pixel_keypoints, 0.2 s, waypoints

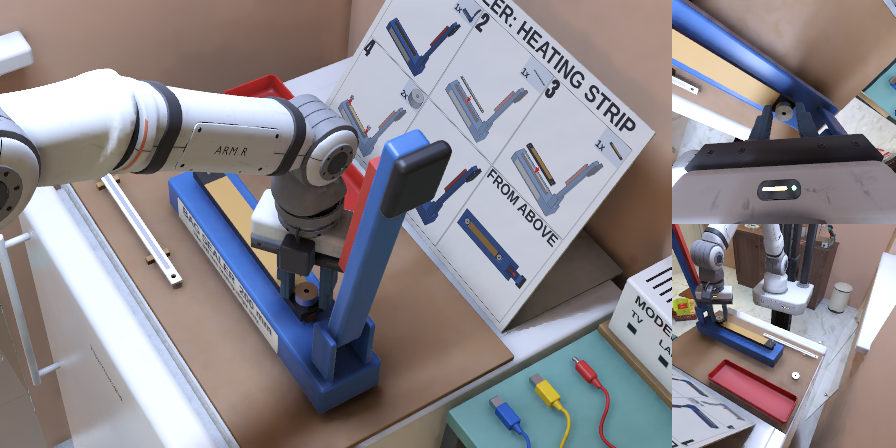R -32 73 1224, -4 68 73, 95 26 -19, 33. Base. Camera 1077, 6 -65 -76

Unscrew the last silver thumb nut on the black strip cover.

R472486500461593498479601503 B500500500
